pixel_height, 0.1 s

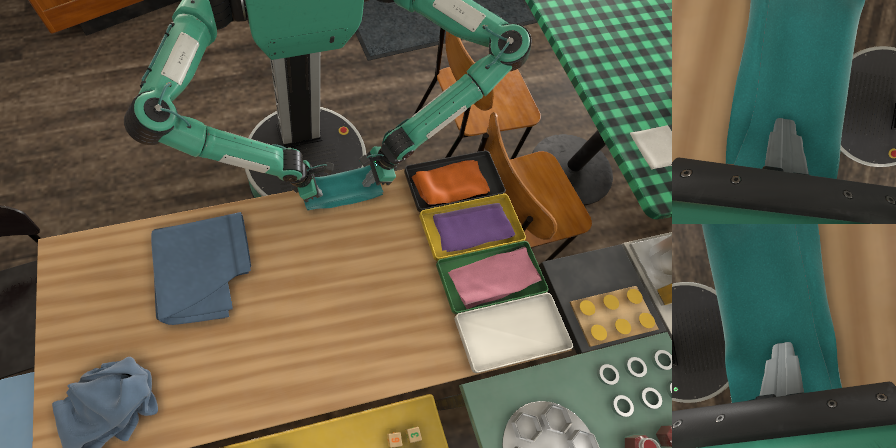R -14 1276 679, 37 93 8, 24 -1 -97, 0. L 142 1276 718, -37 93 -9, -24 0 97, 0. Base. Camera 1293, 3 91 41, 100 -3 0

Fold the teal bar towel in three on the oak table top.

R316190031500500502503 L367179031500500498500 B500500500
